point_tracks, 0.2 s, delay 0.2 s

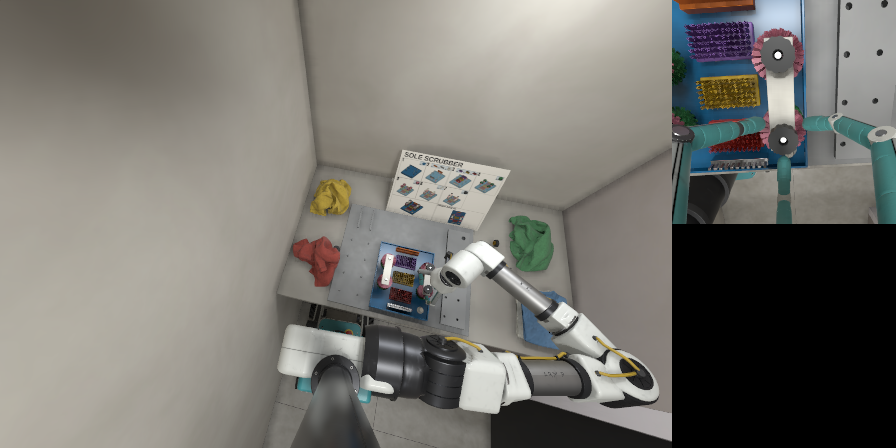R 341 241 987, 1 40 91, 68 67 -30, 46, tips 0 -30 200, 25 15 200, -26 15 200. Base. Camera 1910, -1 -40 -91
0: (438.6, 281.7, 0.877)
1: (420.4, 281.7, 0.997)
2: (434.4, 295.0, 0.977)
3: (0.000, -0.030, 0.200)
4: (0.025, 0.015, 0.200)
5: (-0.026, 0.015, 0.200)
base: (0.000, 0.000, 0.000)

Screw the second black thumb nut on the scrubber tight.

0: (438.4, 281.5, 0.877)
1: (421.5, 282.8, 0.995)
2: (432.8, 293.5, 0.979)
3: (0.000, -0.021, 0.200)
4: (0.017, 0.011, 0.200)
5: (-0.018, 0.010, 0.200)
